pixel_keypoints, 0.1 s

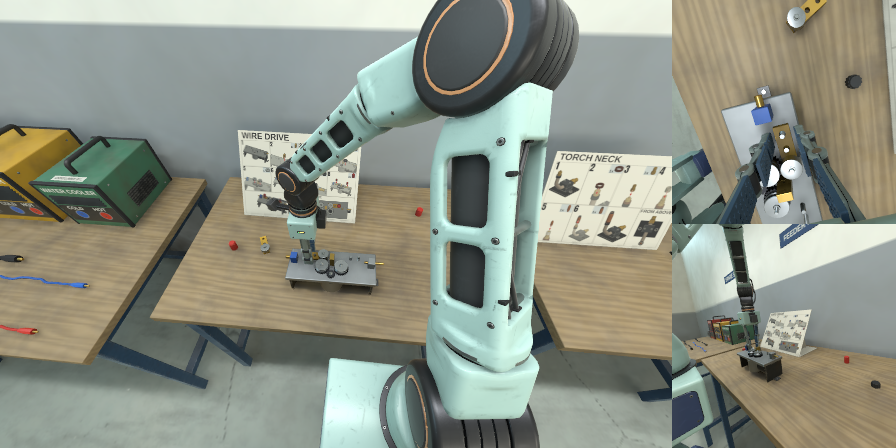R -75 81 699, 0 65 76, 8 -76 64, 32. Base. Camera 692, 0 -65 -76

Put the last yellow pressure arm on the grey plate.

R469498492 B500500500
